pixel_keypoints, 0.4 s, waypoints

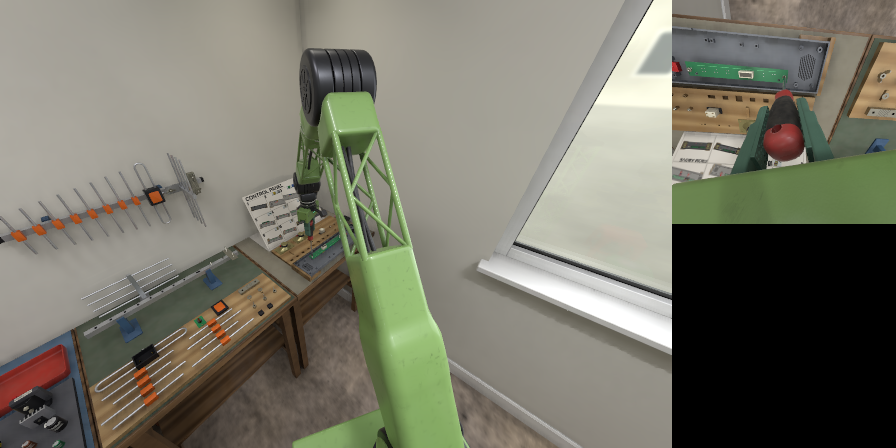R -115 38 1002, 0 83 56, -36 52 -77, 32. Base. Camera 760, 0 -83 -56

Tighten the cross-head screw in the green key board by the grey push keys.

R472477500475509487472513512 B500500500
